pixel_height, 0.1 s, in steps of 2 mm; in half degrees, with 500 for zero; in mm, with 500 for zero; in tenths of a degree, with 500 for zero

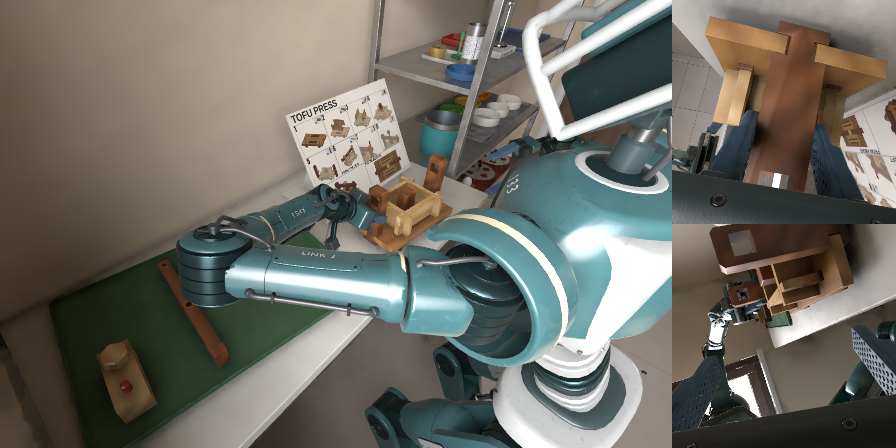R 432 487 796, -89 32 -33, 28 95 14, 110. L 111 533 675, 62 56 55, -67 0 74, 43. Base. Camera 1448, 2 64 76, 100 -3 0

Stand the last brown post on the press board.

R492174480500500500500 L374212457500500499521 B500500500
